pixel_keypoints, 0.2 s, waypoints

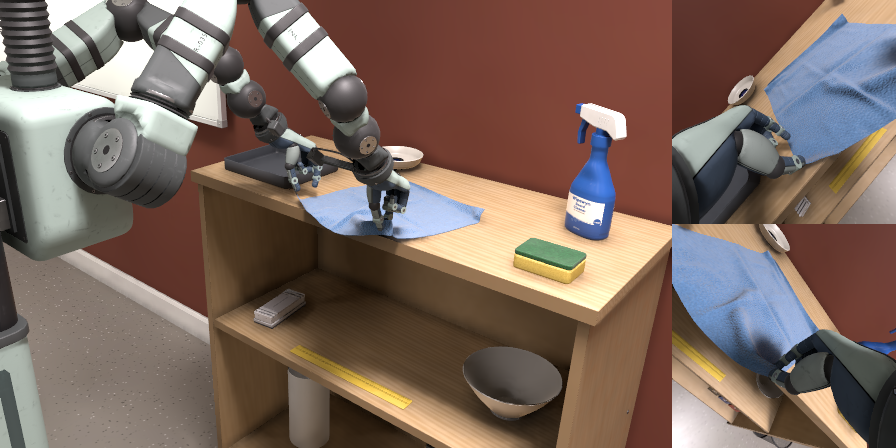R 81 -1 1136, -2 92 39, 66 -28 70, 0, tips 13 33 103, 14 46 104, 6 38 53, -8 36 47. L -59 -79 1305, 11 97 23, -79 23 -57, 17, tips 12 -19 105, 12 -60 106, 6 -37 63, -8 -34 56. Camera 1361, 1 -92 -39

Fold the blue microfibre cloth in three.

R550397500542501499551494502t501508497i501492497m500500500r500500500 L462346501461441499479435502t500501500i500499500m500500500r500500500
